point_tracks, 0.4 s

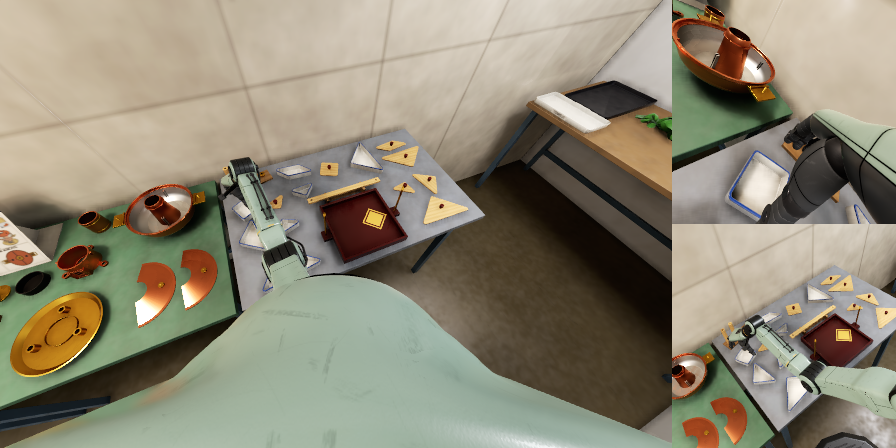R -400 -106 940, 0 53 85, -75 -56 35, 115, tips 19 -13 148, 27 125 149, 5 126 150, -16 126 145. Base. Camera 1646, 0 -54 -84
0: (228.2, 177.6, 0.838)
1: (249.6, 206.4, 0.916)
2: (230.3, 189.6, 0.964)
3: (0.019, -0.013, 0.148)
4: (0.027, 0.125, 0.149)
5: (0.005, 0.126, 0.150)
6: (-0.016, 0.126, 0.145)
base: (0.000, 0.000, 0.000)

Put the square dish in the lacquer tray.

0: (230.6, 183.8, 0.861)
1: (250.6, 210.6, 0.941)
2: (233.1, 195.5, 0.984)
3: (0.019, -0.009, 0.148)
4: (0.027, 0.120, 0.150)
5: (0.005, 0.121, 0.150)
6: (-0.016, 0.121, 0.145)
